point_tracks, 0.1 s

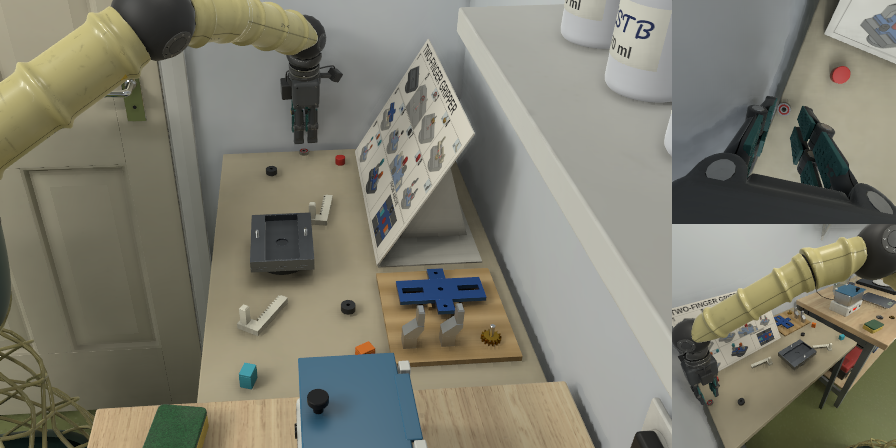R -70 -208 1631, -3 71 70, 15 70 -70, 31. Camera 774, 0 -82 -57
0: (303.2, 83.2, 1.547)
1: (302.0, 122.1, 1.649)
2: (304.9, 136.1, 1.613)

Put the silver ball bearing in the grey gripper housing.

0: (303.1, 83.5, 1.546)
1: (301.8, 122.5, 1.648)
2: (305.2, 136.5, 1.612)
